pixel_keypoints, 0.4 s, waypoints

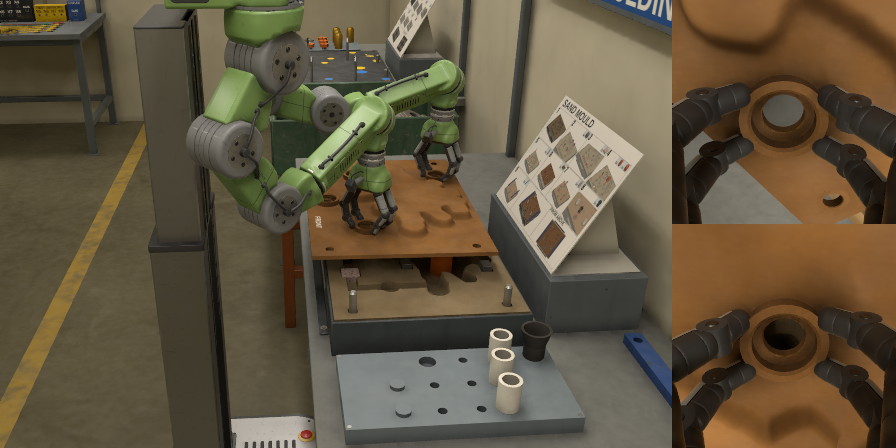R 71 -1 1647, -3 89 46, -84 -27 46, 40, tips 18 -27 146, 18 28 146, -18 28 146, -18 -27 146. L 263 -135 1921, -3 89 45, -84 -27 46, 39, tips 19 27 146, 18 -28 146, -18 -28 146, -18 27 146. Base. Camera 891, 0 -90 -43

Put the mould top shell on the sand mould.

R558463430564544434545534431t499535483i502450471m502450471r502548473 L628385440614449441631456444t500463483i502549472m502549471r502451471 B500500500
